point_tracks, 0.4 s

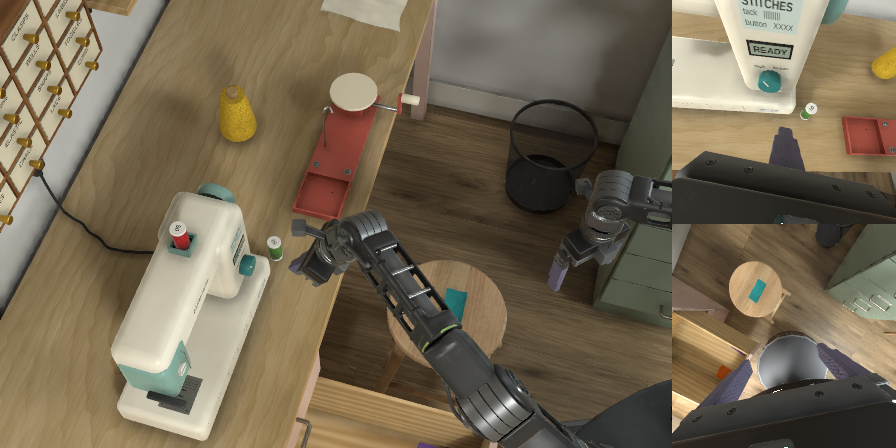R 463 86 1704, 2 51 86, 88 -42 23, 110. L -72 80 1689, -44 25 86, 44 -77 45, 0. Camera 2458, -2 -51 -86
0: (593.9, 236.8, 1.601)
1: (551.4, 283.3, 1.689)
2: (607.6, 253.8, 1.719)
10: (324.6, 251.4, 1.586)
11: (299.2, 261.4, 1.694)
12: (294.3, 269.8, 1.684)

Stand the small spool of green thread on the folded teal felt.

0: (594.0, 236.6, 1.601)
1: (551.4, 283.1, 1.690)
2: (607.6, 253.6, 1.719)
10: (331.0, 233.5, 1.644)
11: (296.4, 235.3, 1.746)
12: (287.5, 257.7, 1.720)
